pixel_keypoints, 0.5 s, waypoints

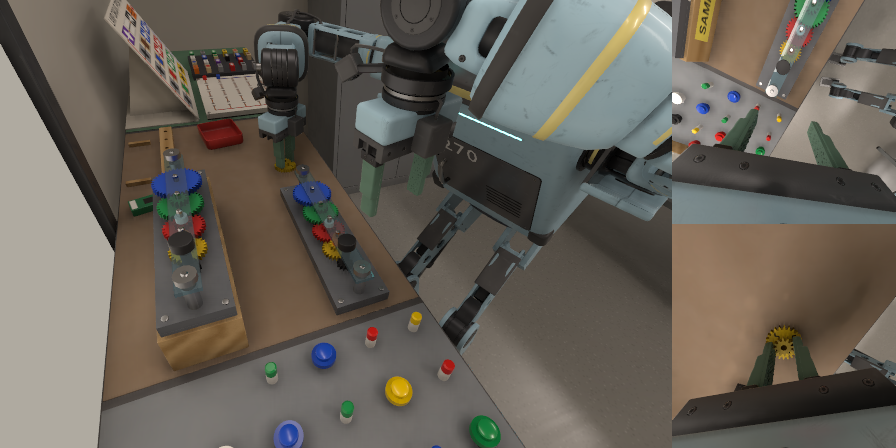R -121 -154 821, -5 75 66, 51 -55 66, 26. L 73 -38 435, -5 75 66, 81 -36 47, 70. Base. Camera 458, 5 -75 -66

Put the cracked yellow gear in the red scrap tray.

R438293467437376474446367466 L575315500581438500529472500
